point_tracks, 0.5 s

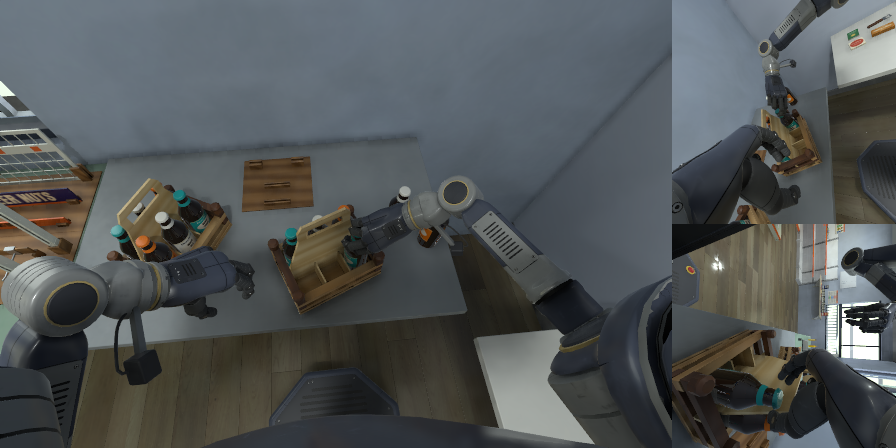R 54 21 736, -45 -6 89, -73 60 -33, 45, tips 15 17 125, 23 76 126, 7 77 126, -10 40 66, -22 39 60. L -176 123 531, 0 50 87, -79 53 -31, 42, tips 15 -18 124, 24 -75 125, 6 -75 125, -10 -41 66, -21 -40 60. Base. Head -6 60. Camera 855, 0 -50 -87
0: (391.4, 237.9, 0.629)
1: (369.2, 223.8, 0.746)
2: (348.8, 241.3, 0.725)
3: (0.015, 0.017, 0.125)
4: (0.023, 0.076, 0.126)
5: (0.007, 0.077, 0.126)
6: (-0.010, 0.040, 0.066)
7: (-0.022, 0.039, 0.060)
10: (200.0, 271.3, 0.427)
11: (208.9, 310.8, 0.522)
12: (243.2, 287.8, 0.541)
13: (0.015, -0.018, 0.124)
14: (0.024, -0.075, 0.125)
15: (0.006, -0.075, 0.125)
16: (-0.010, -0.041, 0.066)
17: (-0.021, -0.040, 0.060)
base: (0.000, 0.000, 0.000)
head: (-0.100, 1.050)

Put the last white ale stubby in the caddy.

0: (408.3, 227.4, 0.602)
1: (385.6, 213.4, 0.721)
2: (362.9, 229.1, 0.701)
3: (0.015, 0.016, 0.125)
4: (0.023, 0.076, 0.125)
5: (0.007, 0.077, 0.125)
7: (-0.021, 0.039, 0.059)
10: (200.0, 271.6, 0.427)
11: (208.8, 311.0, 0.521)
12: (243.2, 287.9, 0.541)
13: (0.016, -0.018, 0.124)
14: (0.024, -0.076, 0.126)
16: (-0.010, -0.041, 0.065)
head: (-0.102, 1.049)
